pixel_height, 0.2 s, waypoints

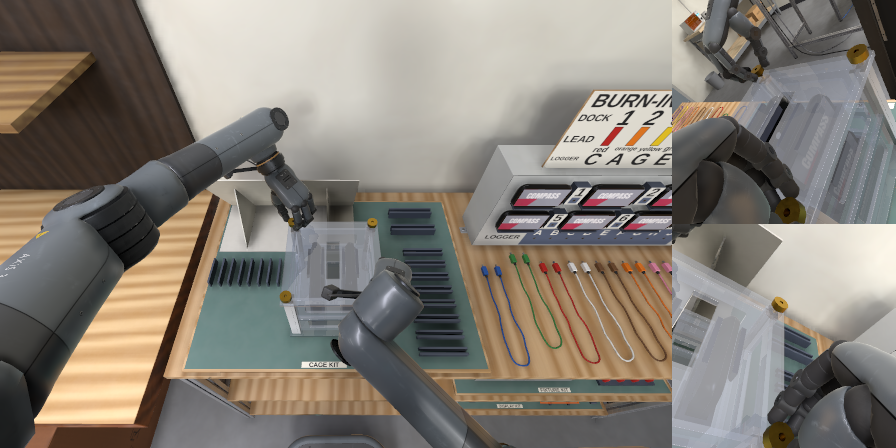R 90 586 283, -1 100 1, 34 -1 94, 20, tips 17 26 123, 25 62 126, 6 63 125, -13 55 121. L -105 585 475, 0 100 0, -79 0 61, 20, tips 18 -27 124, 25 -64 125, 6 -63 124, -14 -58 121. Base. Head -1 52. Camera 816, 0 78 62, 100 0 0

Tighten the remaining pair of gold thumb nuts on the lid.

R379293229500481499505t500496500i501504499m500504500r499505500 L292220230500482500505t500502500i500497500m500496500r500496500 B500500500
